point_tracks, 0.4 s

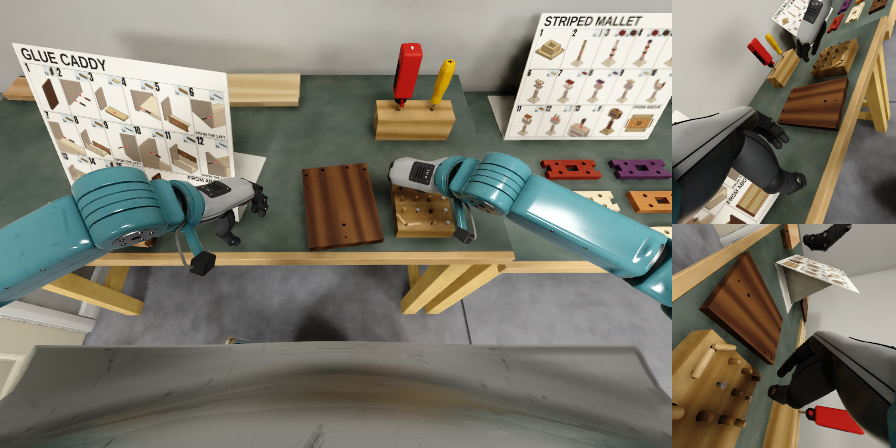R 147 -96 611, 15 -13 98, -95 -31 11, 7, tips 15 31 124, 16 63 125, 7 43 75. L -157 1 516, 0 47 89, -50 77 -40, 52, tips 15 -14 124, 21 -80 125, 4 -81 125. Base. Head 0 62. Camera 1384, 0 -47 -88
0: (411.4, 174.8, 0.493)
1: (411.9, 178.7, 0.609)
2: (399.3, 175.0, 0.612)
3: (0.015, 0.031, 0.124)
4: (0.016, 0.063, 0.125)
5: (0.007, 0.043, 0.075)
10: (222.9, 183.6, 0.409)
11: (233.1, 239.6, 0.501)
12: (258.4, 208.1, 0.530)
13: (0.015, -0.014, 0.124)
14: (0.021, -0.080, 0.125)
15: (0.004, -0.081, 0.125)
base: (0.000, 0.000, 0.000)
head: (-0.001, 1.081)

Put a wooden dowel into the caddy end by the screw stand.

0: (411.7, 180.9, 0.505)
1: (409.9, 178.7, 0.621)
2: (397.0, 176.9, 0.623)
4: (0.015, 0.063, 0.125)
10: (222.9, 183.6, 0.409)
11: (233.0, 239.6, 0.501)
12: (258.4, 208.1, 0.530)
13: (0.015, -0.013, 0.124)
14: (0.021, -0.080, 0.126)
15: (0.004, -0.080, 0.125)
